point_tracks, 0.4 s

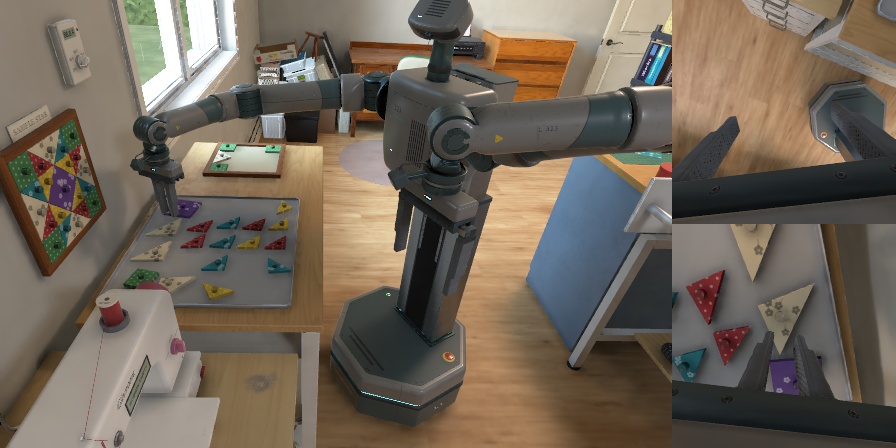R -513 -41 1252, -4 83 56, -92 -25 31, 28. L 163 76 753, -5 83 56, -51 -50 70, 128. Base. Camera 1594, 5 -83 -56
0: (160.7, 175.0, 1.184)
1: (174.8, 211.6, 1.244)
2: (162.5, 207.8, 1.259)
10: (434.4, 209.2, 0.686)
11: (397.9, 242.6, 0.805)
12: (451.0, 288.4, 0.702)
base: (0.000, 0.000, 0.000)

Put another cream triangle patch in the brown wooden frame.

0: (158.2, 183.5, 1.170)
1: (172.1, 220.4, 1.229)
2: (160.0, 216.1, 1.245)
10: (434.5, 209.0, 0.686)
11: (397.9, 242.4, 0.805)
12: (450.9, 288.2, 0.702)
